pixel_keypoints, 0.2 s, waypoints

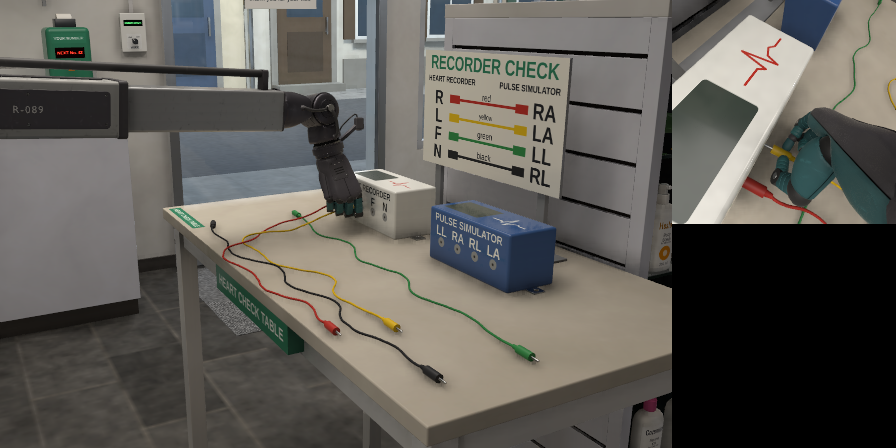R 26 -24 1567, 2 68 73, 40 66 -63, 0, tips 18 36 104, 20 58 104, 7 34 77, -8 29 69, -17 31 62. Base. Camera 1270, 0 -96 -27

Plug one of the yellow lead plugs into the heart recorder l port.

R510420500t500501498i500497498m500500500r500500498l501500500 B500500500
